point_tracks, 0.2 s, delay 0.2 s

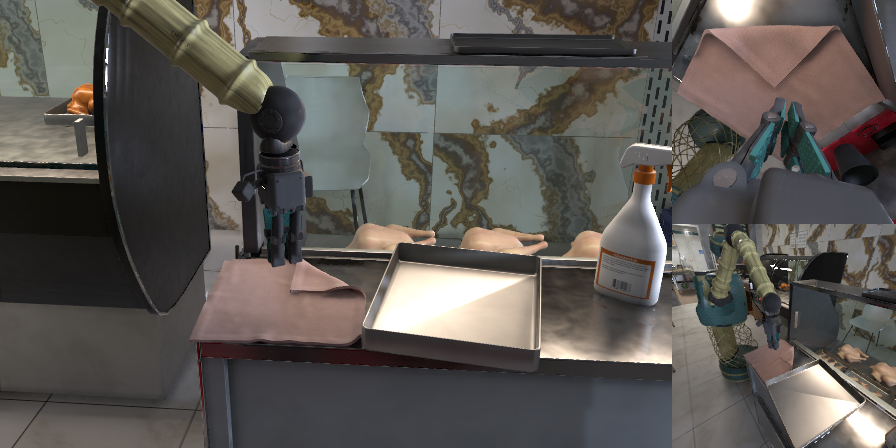R -84 47 1235, 2 92 38, 40 34 -85, 7. Camera 1493, 0 -92 -39
0: (279.8, 182.3, 1.189)
1: (280.7, 248.5, 1.246)
2: (286.2, 254.5, 1.223)

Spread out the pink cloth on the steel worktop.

0: (271.4, 191.6, 1.198)
1: (272.9, 257.5, 1.253)
2: (287.4, 261.0, 1.236)
